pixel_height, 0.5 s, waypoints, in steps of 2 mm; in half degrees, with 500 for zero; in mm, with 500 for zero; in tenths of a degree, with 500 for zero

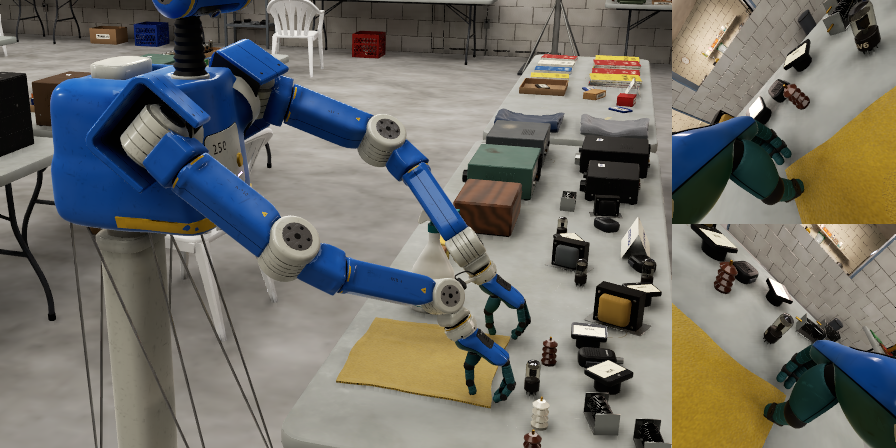R 301 905 1566, -5 100 2, 95 5 -31, 34, tips 15 22 125, 21 71 125, 4 71 125. L 385 904 1833, -2 99 10, -98 -4 21, 34, tips 15 -23 124, 21 -71 125, 4 -71 125. Base. Camera 1670, 0 33 94, 100 0 0

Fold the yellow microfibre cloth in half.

R484397375500500500500t500500499i500500500m500500500 L502337375500500500501t500501500i500500500m500500500 B500500500
